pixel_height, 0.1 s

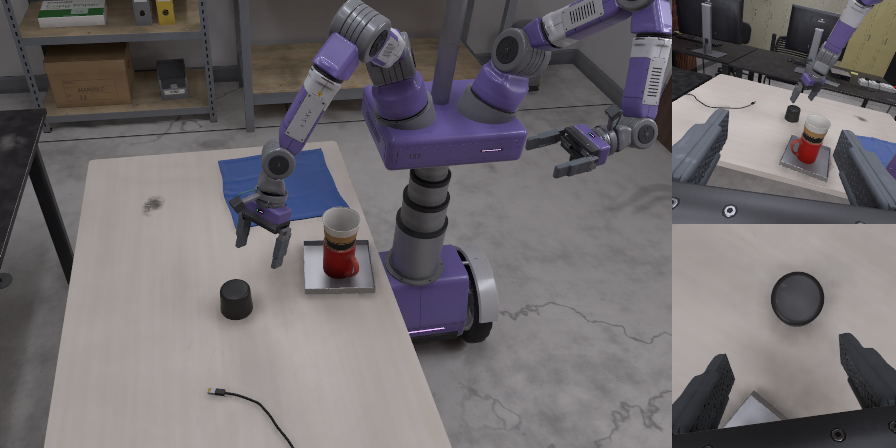R -127 934 970, -19 95 -25, -80 0 59, 94. L 477 715 1060, -94 10 -33, -33 -1 94, 94. Camera 1084, 3 66 75, 100 -5 0

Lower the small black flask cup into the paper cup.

R246262129500500500500 L545156369
